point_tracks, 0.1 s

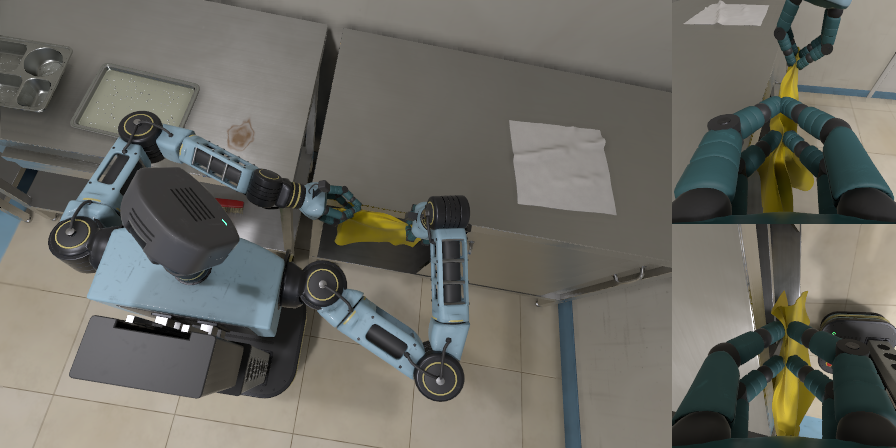R 202 5 952, -6 12 99, -20 97 -13, 0, tips 19 -6 131, 19 10 130, -19 9 131, -19 -7 131. L 38 -35 933, 89 20 41, -4 93 -35, 0, tips 19 2 132, 19 -8 133, -19 -9 132, -19 6 132. Camera 1822, 9 -35 -93
0: (430.5, 218.5, 0.833)
1: (416.5, 221.1, 0.954)
2: (415.2, 228.9, 0.951)
3: (0.019, -0.006, 0.131)
4: (0.019, 0.010, 0.130)
5: (-0.019, 0.009, 0.131)
6: (-0.019, -0.007, 0.131)
10: (305.4, 197.4, 0.883)
11: (350.6, 212.4, 0.929)
12: (350.8, 204.8, 0.936)
13: (0.019, 0.002, 0.132)
14: (0.019, -0.008, 0.133)
15: (-0.019, -0.009, 0.132)
16: (-0.019, 0.006, 0.132)

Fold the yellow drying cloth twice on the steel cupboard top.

3: (0.019, 0.013, 0.120)
4: (0.019, -0.017, 0.115)
5: (-0.019, -0.020, 0.112)
6: (-0.019, 0.022, 0.112)
10: (305.4, 197.4, 0.883)
11: (350.5, 212.4, 0.929)
12: (350.8, 204.9, 0.936)
13: (0.019, -0.020, 0.118)
14: (0.019, 0.025, 0.111)
15: (-0.019, 0.024, 0.111)
16: (-0.019, -0.026, 0.111)
